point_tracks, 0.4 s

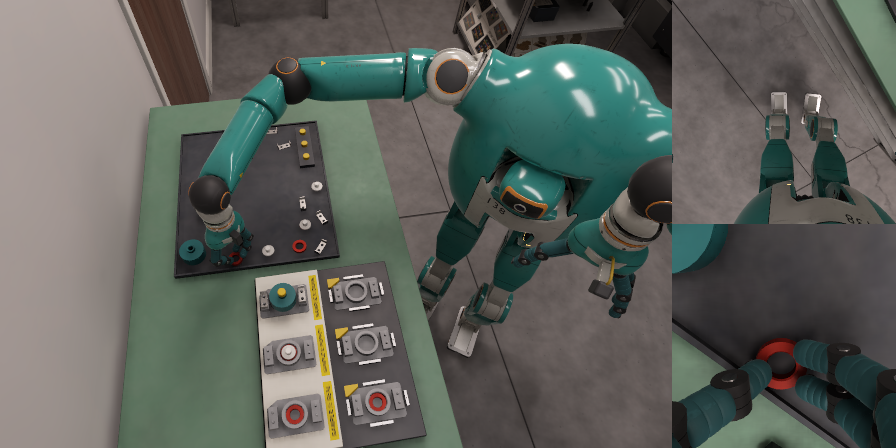R -232 70 999, 0 52 85, 61 -67 42, 13, tips 0 -16 145, 12 14 147, -12 14 147. L 353 88 665, 0 53 85, -87 -42 26, 126, tips 0 75 145, 12 -74 147, -12 -74 147. Base. Camera 916, 1 -53 -85
0: (222.1, 226.4, 0.897)
1: (228.4, 258.6, 0.992)
2: (238.5, 248.5, 1.006)
3: (0.000, -0.016, 0.145)
4: (0.012, 0.014, 0.147)
5: (-0.012, 0.014, 0.147)
10: (609.8, 241.6, 0.564)
11: (520.3, 259.8, 0.684)
12: (617.4, 303.1, 0.647)
13: (0.000, 0.075, 0.145)
14: (0.012, -0.074, 0.147)
15: (-0.012, -0.074, 0.147)
base: (0.000, 0.000, 0.000)

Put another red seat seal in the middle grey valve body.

0: (221.6, 225.1, 0.893)
1: (230.0, 255.6, 0.991)
2: (236.2, 249.4, 0.999)
3: (0.000, -0.009, 0.143)
4: (0.012, 0.009, 0.144)
5: (-0.012, 0.008, 0.145)
10: (609.5, 241.5, 0.564)
11: (520.1, 259.7, 0.684)
12: (617.2, 303.0, 0.647)
